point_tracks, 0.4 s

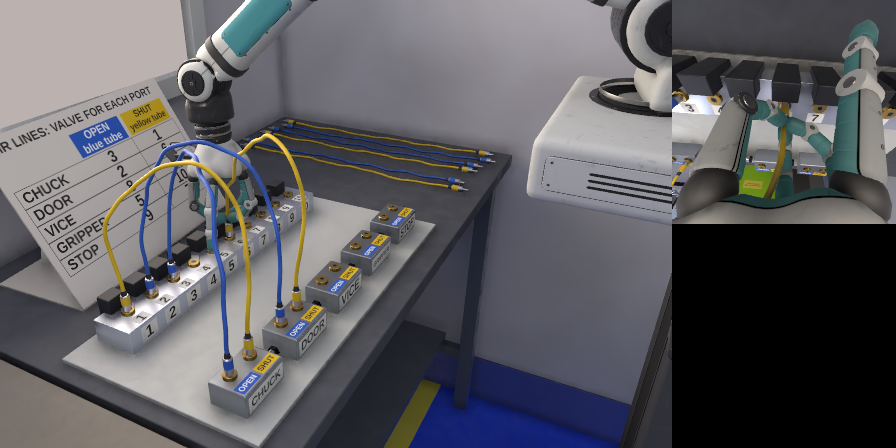R -192 -5 1069, 8 92 39, 98 -15 16, 2, tips 0 -8 132, 98 -32 141, 7 6 132, -4 9 132, -89 -29 145. Base. Camera 1442, -1 -88 -47
0: (216.6, 155.7, 1.021)
1: (221.1, 221.2, 1.067)
2: (233.2, 219.4, 1.070)
3: (0.000, -0.008, 0.132)
4: (0.098, -0.032, 0.141)
5: (0.007, 0.006, 0.132)
6: (-0.004, 0.009, 0.132)
7: (-0.089, -0.029, 0.145)
base: (0.000, 0.000, 0.000)

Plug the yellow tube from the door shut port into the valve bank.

0: (216.3, 153.2, 1.020)
1: (219.7, 219.1, 1.066)
2: (234.1, 217.0, 1.070)
3: (0.000, -0.014, 0.131)
4: (0.112, -0.036, 0.131)
5: (0.009, 0.012, 0.132)
6: (-0.008, 0.012, 0.131)
7: (-0.106, -0.034, 0.135)
